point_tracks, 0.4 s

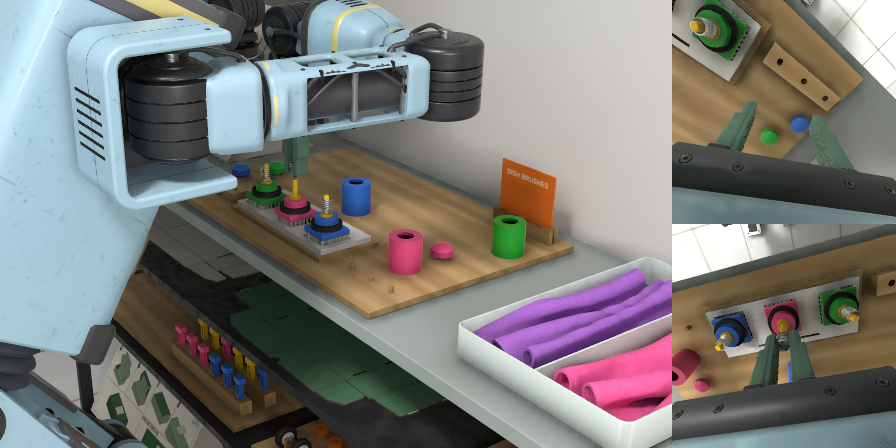R -61 -88 1521, -1 92 38, -57 -32 76, 14. L -158 -149 1684, 0 92 38, -86 -19 48, 63. Base. Camera 612, 0 -92 -38
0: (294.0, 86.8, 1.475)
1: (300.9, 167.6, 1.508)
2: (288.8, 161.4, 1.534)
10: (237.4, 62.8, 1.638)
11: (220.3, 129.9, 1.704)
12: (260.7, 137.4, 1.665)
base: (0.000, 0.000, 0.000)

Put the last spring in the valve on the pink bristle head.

0: (294.1, 93.2, 1.478)
1: (300.2, 173.2, 1.513)
2: (289.7, 167.8, 1.536)
10: (237.5, 63.0, 1.639)
11: (220.5, 130.1, 1.704)
12: (260.8, 137.6, 1.665)
